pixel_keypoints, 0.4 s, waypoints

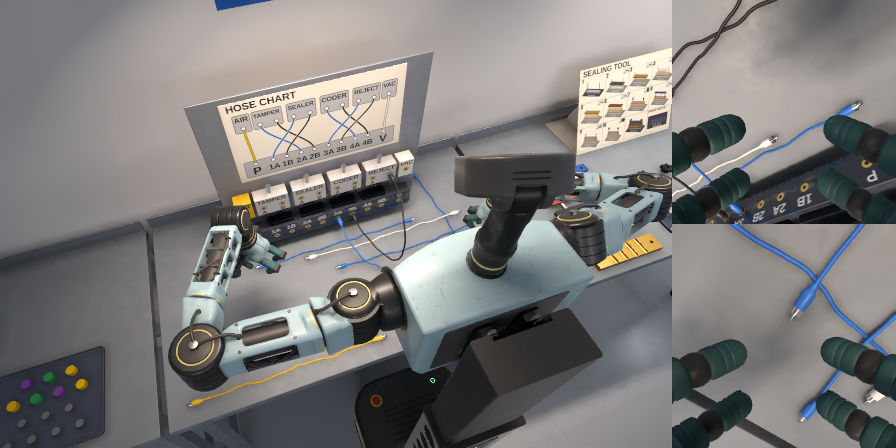R 447 24 1242, 5 59 81, -86 -39 34, 38, tips 19 -27 112, 19 27 114, -19 27 113, -19 -27 114. L -188 107 1087, 18 52 84, -93 -19 32, 40, tips 19 28 113, 19 -28 112, -19 -28 112, -19 28 112. Base. Camera 1115, -4 -60 -80

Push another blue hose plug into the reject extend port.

R636493519634542509620519523t500499501i500501499m500501499r500499499 L381552433390575443406589443t500500499i500500500m500500500r500500500 B500500500
